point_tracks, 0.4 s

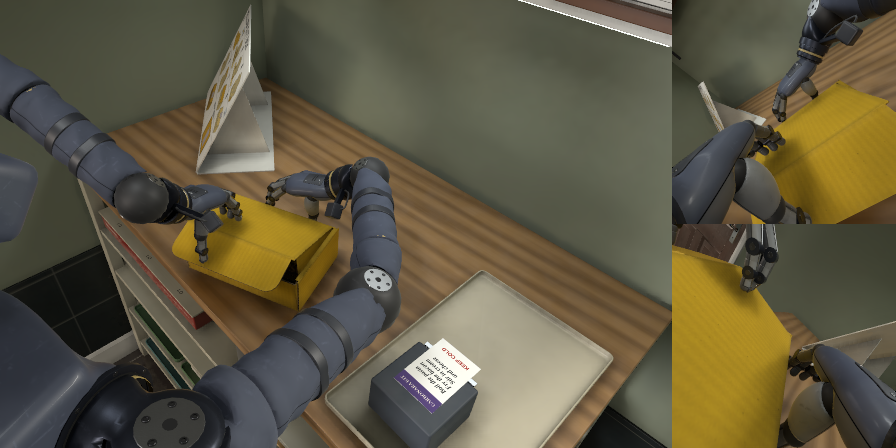R -98 -16 1110, -34 61 72, -85 -53 5, 83, tips 15 -2 125, 21 96 126, 4 95 125, -13 96 122, -28 97 106. L -210 18 956, 5 64 77, -43 71 -56, 90, tips 15 8 124, 21 -98 126, 4 -97 126, -12 -98 122, -28 -98 106. Base. Camera 1653, 3 -75 -66
0: (305.5, 177.3, 1.024)
1: (309.2, 228.6, 1.108)
2: (268.1, 202.7, 1.113)
3: (0.015, -0.002, 0.125)
4: (0.021, 0.096, 0.126)
5: (0.004, 0.095, 0.125)
6: (-0.013, 0.096, 0.122)
7: (-0.028, 0.097, 0.106)
10: (203.5, 187.3, 0.864)
11: (202.0, 255.5, 0.925)
12: (235.5, 211.7, 0.987)
13: (0.015, 0.008, 0.124)
14: (0.021, -0.098, 0.126)
15: (0.004, -0.097, 0.126)
16: (-0.012, -0.098, 0.122)
17: (-0.028, -0.098, 0.106)
base: (0.000, 0.000, 0.000)

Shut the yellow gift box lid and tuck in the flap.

0: (305.5, 177.6, 1.024)
1: (309.1, 228.7, 1.108)
2: (268.2, 203.1, 1.113)
4: (0.022, 0.095, 0.126)
10: (196.7, 197.9, 0.857)
11: (202.3, 260.5, 0.933)
12: (233.2, 212.8, 0.982)
13: (0.015, 0.005, 0.125)
14: (0.021, -0.097, 0.126)
